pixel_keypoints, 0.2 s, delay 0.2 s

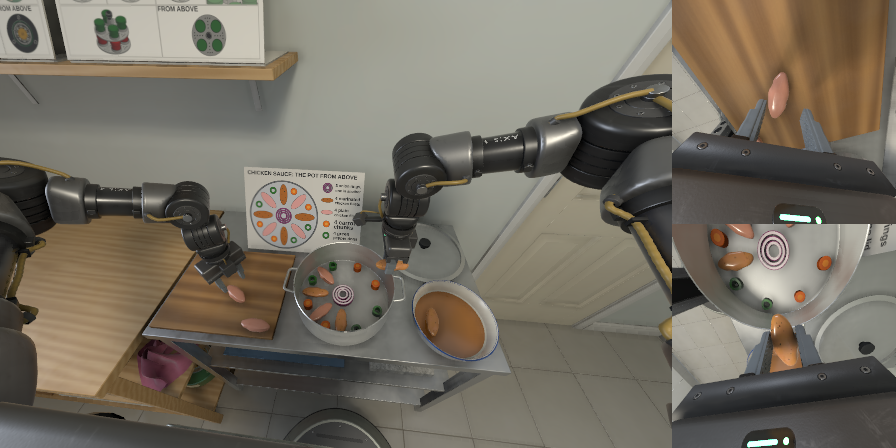R 134 100 574, 0 72 69, 6 -69 72, 32. L -306 170 665, 0 72 69, 62 -54 57, 48. Base. Camera 665, 0 -72 -70

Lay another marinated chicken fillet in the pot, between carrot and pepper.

R541547619535596612535575596 L379554519404578516383602517
